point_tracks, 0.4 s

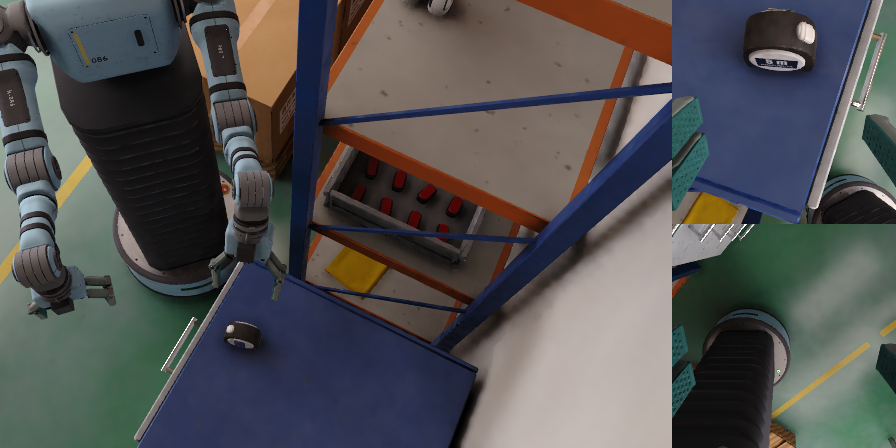R -522 164 1242, -8 40 91, -94 27 -20, 120. L -176 123 1208, -13 80 58, -99 -14 -3, 106. Camera 2367, 8 -41 -91
0: (57.8, 285.8, 1.133)
1: (112.3, 294.2, 1.256)
2: (41.2, 314.5, 1.227)
10: (248.6, 237.7, 1.138)
11: (213.8, 281.2, 1.207)
12: (277.3, 290.2, 1.210)

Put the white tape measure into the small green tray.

0: (58.0, 285.9, 1.133)
1: (112.6, 294.3, 1.256)
2: (41.4, 314.6, 1.228)
10: (253.3, 263.4, 1.178)
11: (213.9, 311.0, 1.221)
12: (276.0, 323.4, 1.221)
